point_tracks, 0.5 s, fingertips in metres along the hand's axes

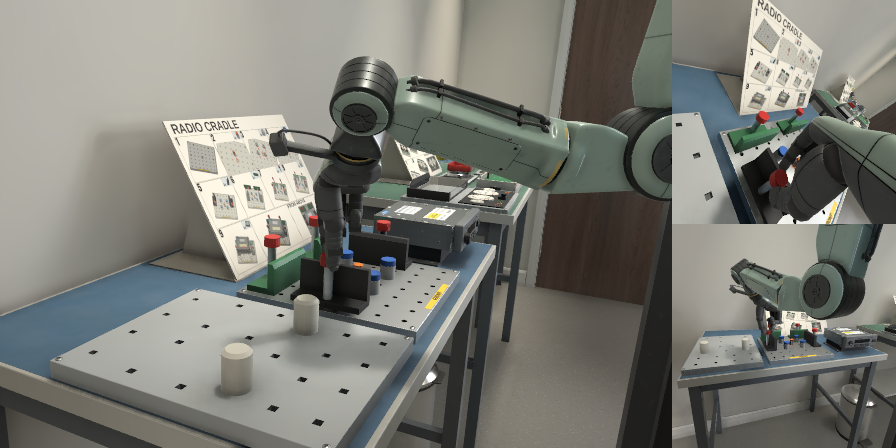R -8 42 798, -3 96 28, -10 -28 95, 14, tips 19 32 148, 21 78 149, 8 53 92, -13 48 82. Base. Camera 1157, 5 -97 -24
0: (332.3, 170.8, 0.765)
1: (330.7, 255.6, 0.782)
2: (328.5, 247.9, 0.815)
3 thumb: (0.019, 0.032, 0.148)
4 index: (0.021, 0.078, 0.149)
5 middle: (0.008, 0.053, 0.092)
6 ring: (-0.013, 0.048, 0.082)
base: (0.000, 0.000, 0.000)

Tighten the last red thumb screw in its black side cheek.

0: (332.3, 170.5, 0.765)
1: (330.2, 253.8, 0.788)
2: (328.9, 249.3, 0.807)
3 thumb: (0.006, 0.046, 0.149)
4 index: (0.036, 0.065, 0.148)
5 middle: (0.008, 0.054, 0.096)
6 ring: (-0.013, 0.049, 0.086)
